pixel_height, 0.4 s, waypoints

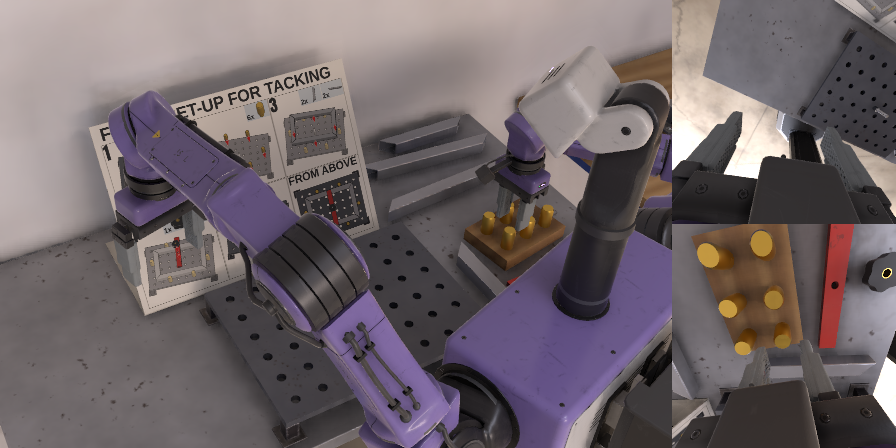R 371 1118 1290, 0 100 0, 62 -1 -78, 38. L -207 850 883, 0 100 0, 69 0 72, 94. Base. Camera 1226, 2 66 75, 100 -3 0

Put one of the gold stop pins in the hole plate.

R507239041501500500500 L162254376 B500500500
